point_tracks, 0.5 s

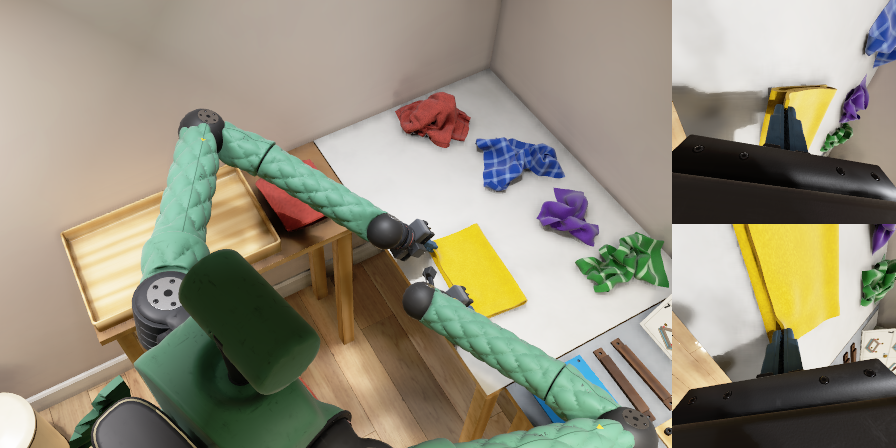R 329 217 1772, 64 20 74, 66 -64 -40, 3. L 252 60 1882, 64 20 74, 66 -63 -40, 3. Base. Camera 1620, -4 -57 -82
0: (441.2, 304.5, 1.683)
1: (463.7, 312.7, 1.776)
2: (470.3, 307.4, 1.767)
10: (404.4, 237.2, 1.794)
11: (433.4, 243.0, 1.878)
12: (427.3, 248.3, 1.887)
base: (0.000, 0.000, 0.000)

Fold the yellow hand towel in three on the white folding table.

0: (440.5, 305.7, 1.687)
1: (463.2, 313.5, 1.779)
2: (469.4, 308.6, 1.771)
10: (403.7, 238.3, 1.797)
11: (432.4, 244.4, 1.882)
12: (426.9, 249.1, 1.890)
